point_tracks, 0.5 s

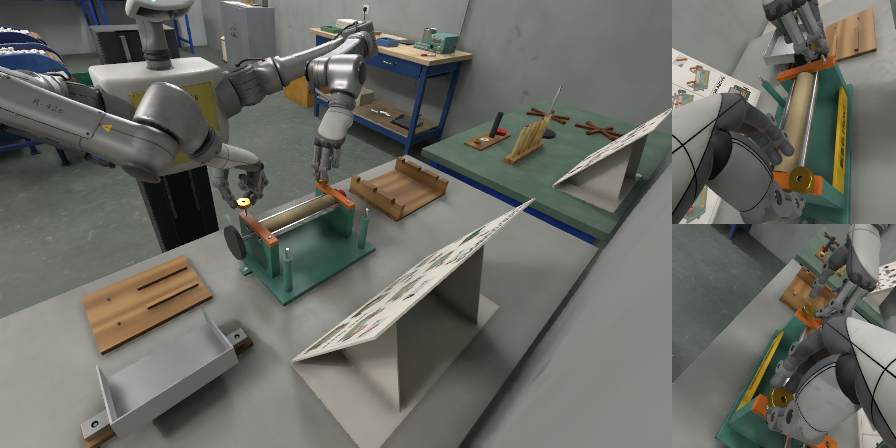R -200 -53 687, -7 78 62, 74 -37 56, 20, tips 16 32 134, 26 67 135, 7 71 135, -11 47 60. L -28 -135 805, -8 78 63, 23 -60 77, 39, tips 14 -23 134, 25 -79 135, 7 -78 135, -11 -44 72. Base. Camera 554, 7 -78 -62
0: (234.2, 145.8, 0.613)
1: (232.2, 201.4, 0.676)
2: (249.3, 195.2, 0.698)
3: (0.016, 0.032, 0.134)
4: (0.026, 0.067, 0.135)
5: (0.007, 0.071, 0.135)
6: (-0.011, 0.047, 0.060)
10: (326.5, 122.1, 0.730)
11: (326.6, 163.5, 0.828)
12: (320.5, 174.6, 0.782)
13: (0.014, -0.023, 0.134)
14: (0.025, -0.079, 0.135)
15: (0.007, -0.078, 0.135)
16: (-0.011, -0.044, 0.072)
base: (0.000, 0.000, 0.000)

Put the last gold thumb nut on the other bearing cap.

0: (235.3, 149.4, 0.617)
1: (236.4, 203.2, 0.684)
2: (247.3, 199.2, 0.698)
3: (0.013, 0.050, 0.128)
4: (0.025, 0.059, 0.132)
5: (0.007, 0.060, 0.130)
10: (326.5, 122.2, 0.730)
11: (326.6, 163.5, 0.828)
12: (320.5, 174.7, 0.782)
13: (0.014, -0.023, 0.135)
16: (-0.011, -0.044, 0.071)
